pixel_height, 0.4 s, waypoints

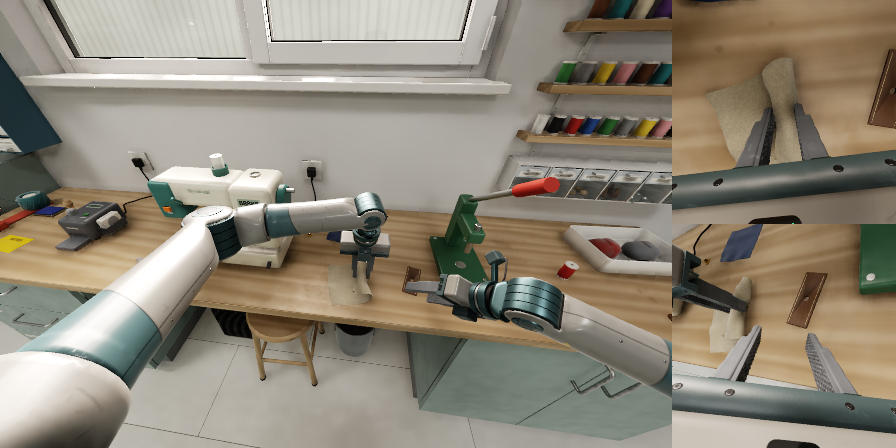R 226 523 384, -38 70 60, 84 53 -9, 64. L 78 561 486, 1 99 15, 99 0 -10, 29. Base. Camera 589, 0 61 80, 100 0 0

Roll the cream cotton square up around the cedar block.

R420292066 L380276026500500500497 B500500500
